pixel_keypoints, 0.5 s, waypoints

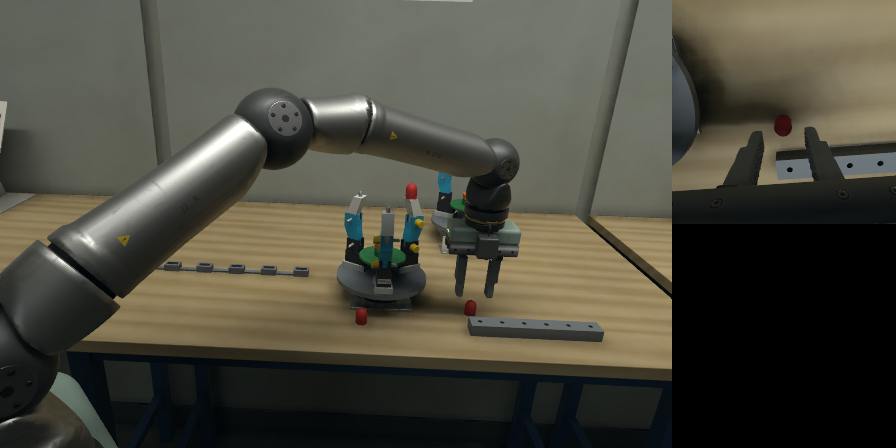R 239 112 858, -3 93 37, 100 4 -3, 40. Base. Camera 465, 3 -93 -37

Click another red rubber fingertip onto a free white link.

R642529518616621516650623516
